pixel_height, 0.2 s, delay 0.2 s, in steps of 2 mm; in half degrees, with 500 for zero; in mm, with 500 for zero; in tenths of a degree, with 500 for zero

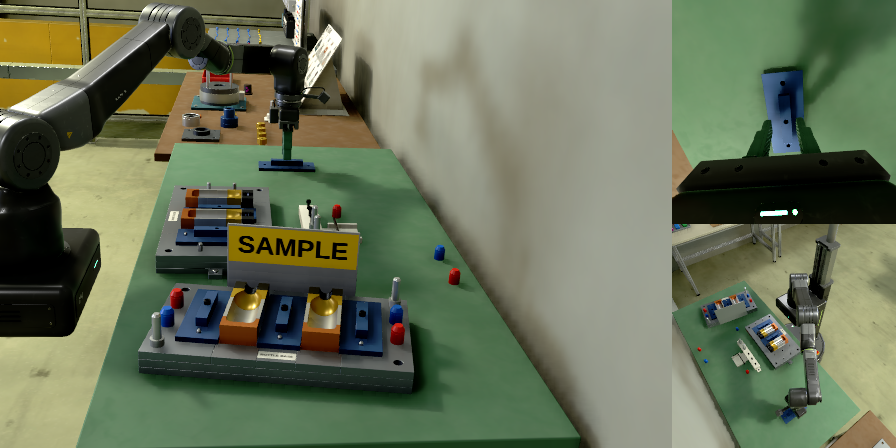R -92 512 1741, 0 100 0, 11 0 -99, 34. Base. Camera 1412, 2 37 93, 100 -6 0

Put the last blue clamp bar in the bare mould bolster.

R286158442500500500500 B500500500
